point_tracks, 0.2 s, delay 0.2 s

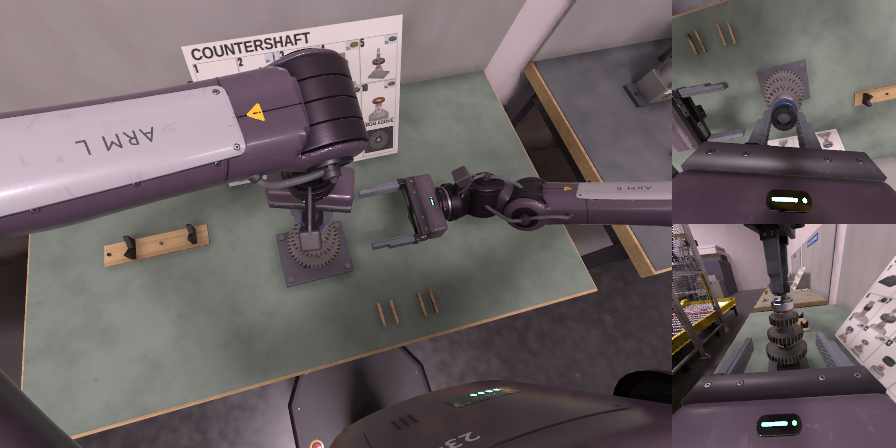R 65 -11 607, -98 20 -4, -20 -92 33, 90. L -37 -14 534, -4 35 94, -100 -7 -2, 34. Base. Camera 1577, 5 -35 -94
0: (435.0, 203.9, 0.611)
1: (378.3, 245.9, 0.589)
2: (363.8, 190.1, 0.626)
10: (309.6, 178.4, 0.421)
11: (294.6, 212.9, 0.533)
12: (328.7, 215.2, 0.534)
base: (0.000, 0.000, 0.000)

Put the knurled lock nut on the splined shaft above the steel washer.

0: (435.0, 203.9, 0.611)
1: (378.3, 246.0, 0.589)
2: (363.8, 190.1, 0.625)
10: (309.4, 179.5, 0.423)
11: (305.4, 214.3, 0.535)
12: (318.0, 215.1, 0.535)
